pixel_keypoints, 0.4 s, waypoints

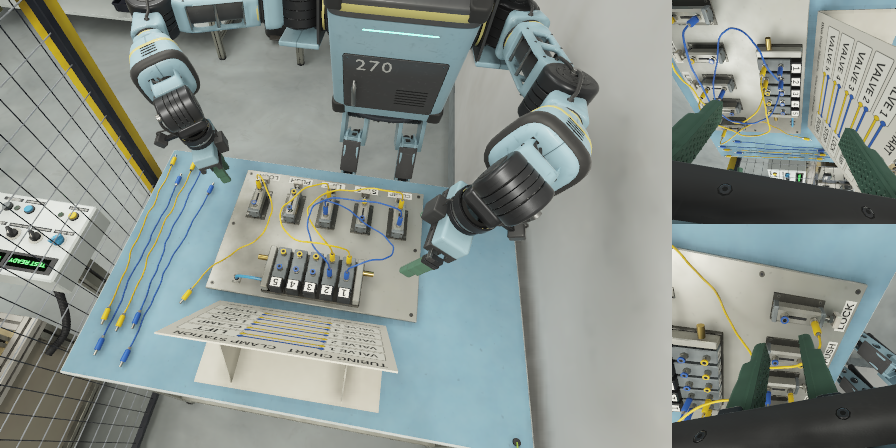R -270 -125 903, 16 46 87, -25 -84 49, 28. L 142 30 643, -36 35 86, -40 78 -48, 110. Base. Camera 911, 1 -51 -86

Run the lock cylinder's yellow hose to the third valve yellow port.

R373407493383471488377448486 L627486500 B500500500
